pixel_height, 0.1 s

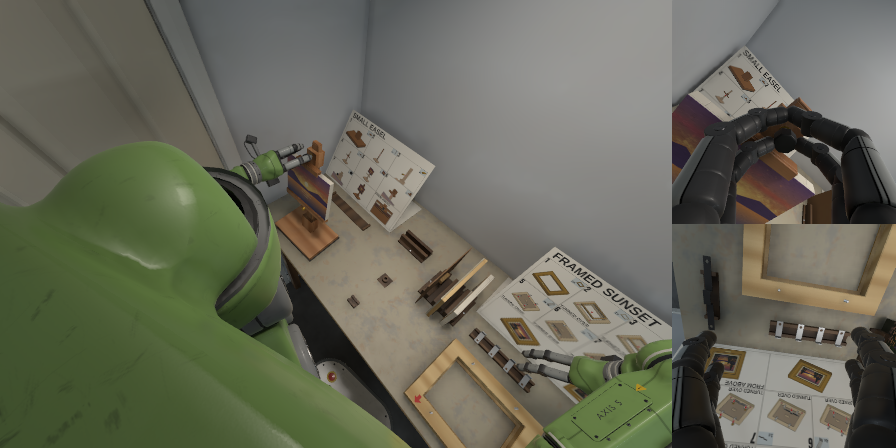R 495 672 29, 0 100 0, -75 0 66, 126, tips 18 -74 147, 18 74 147, -18 74 147, -18 -74 147. L -98 493 586, 73 17 67, 56 -70 -43, 0, tips 19 8 142, 18 -3 140, -18 -16 146, -18 19 146. Base. Head 42 55. Camera 853, 0 82 57, 100 0 0

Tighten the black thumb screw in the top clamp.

R559384181i500500500 L301153360500500500500t500497499i500505498m500518493r500480492 B500500500
